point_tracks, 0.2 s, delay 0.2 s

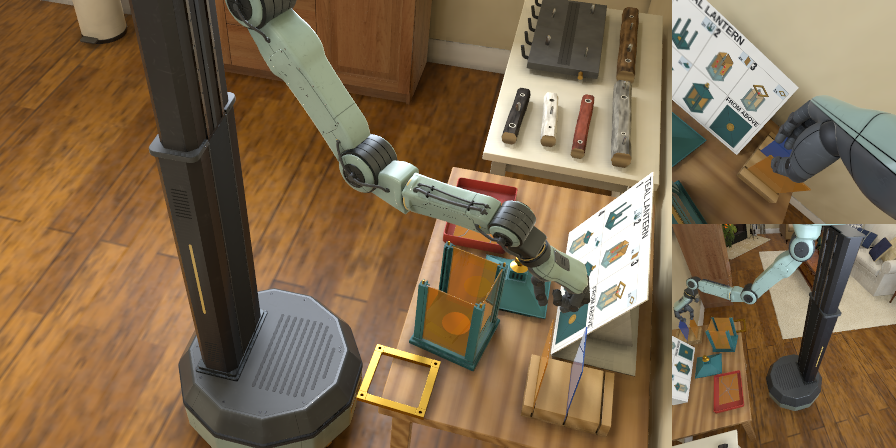R 457 160 1613, 0 70 71, 99 11 -11, 24, tips 20 35 148, 31 78 150, 8 78 150, -13 48 80. Base. Camera 1517, -1 -71 -71
0: (565.4, 261.4, 1.528)
1: (542.8, 298.4, 1.616)
2: (564.1, 300.9, 1.611)
3: (0.020, 0.035, 0.148)
4: (0.031, 0.078, 0.150)
5: (0.008, 0.078, 0.150)
6: (-0.013, 0.048, 0.080)
base: (0.000, 0.000, 0.000)

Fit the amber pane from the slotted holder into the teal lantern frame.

0: (564.4, 287.5, 1.500)
1: (542.1, 323.2, 1.589)
2: (563.9, 328.0, 1.580)
3: (0.020, 0.034, 0.148)
4: (0.031, 0.078, 0.149)
5: (0.008, 0.078, 0.149)
